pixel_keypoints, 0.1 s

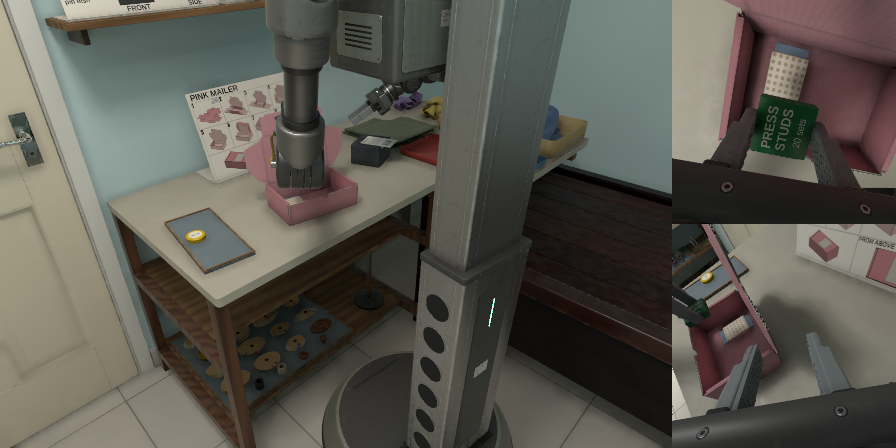R 57 -337 1463, -81 57 13, -16 -42 89, 44. L -103 -148 1306, -7 77 63, 85 -29 45, 51. Base. Camera 676, -3 -86 -52

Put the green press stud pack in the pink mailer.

R547307500 L486363525494414522475422526 B500500500
